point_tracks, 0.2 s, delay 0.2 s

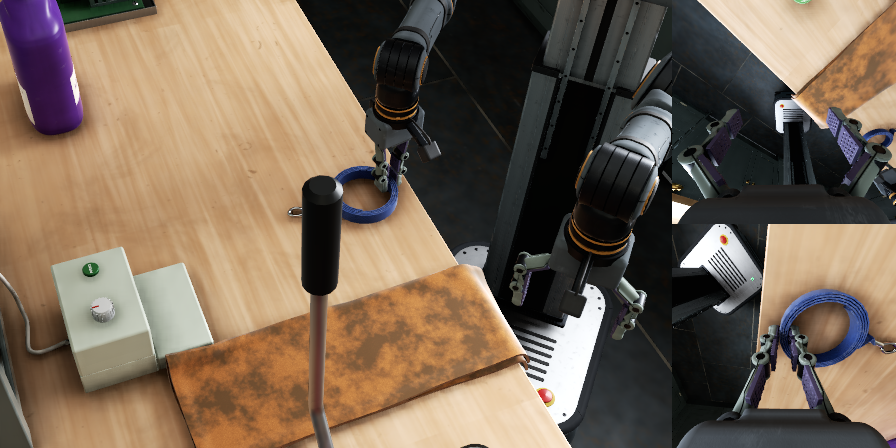R 84 -75 1503, -3 66 75, -85 38 -37, 13. L 273 108 1110, -3 66 75, -92 -31 23, 106. Camera 1103, 3 -66 -75
0: (393.4, 120.8, 1.413)
1: (395.9, 172.4, 1.510)
2: (378.8, 179.9, 1.497)
10: (590.0, 250.1, 1.020)
11: (514.6, 296.8, 1.125)
12: (618.9, 332.7, 1.096)

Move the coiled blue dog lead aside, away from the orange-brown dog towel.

0: (394.2, 114.2, 1.403)
1: (393.3, 168.0, 1.498)
2: (382.8, 172.6, 1.490)
10: (590.2, 250.1, 1.020)
11: (514.6, 296.8, 1.125)
12: (618.9, 332.7, 1.096)
